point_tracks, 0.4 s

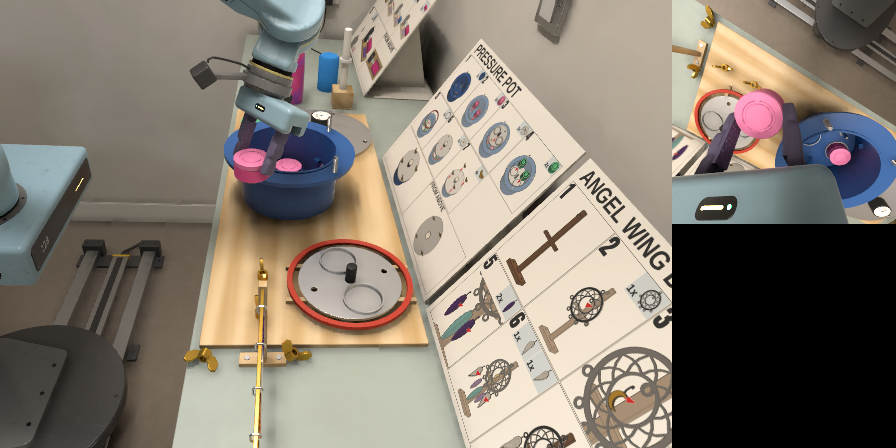R -131 -104 732, -37 88 29, -72 -47 52, 49. Base. Camera 549, 8 -79 -60
0: (271.0, 67.4, 0.697)
1: (258.3, 159.4, 0.714)
2: (228.0, 140.2, 0.749)
base: (0.000, 0.000, 0.000)

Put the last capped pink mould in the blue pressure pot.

0: (275.1, 49.2, 0.733)
1: (272.5, 137.4, 0.752)
2: (239.0, 126.3, 0.770)
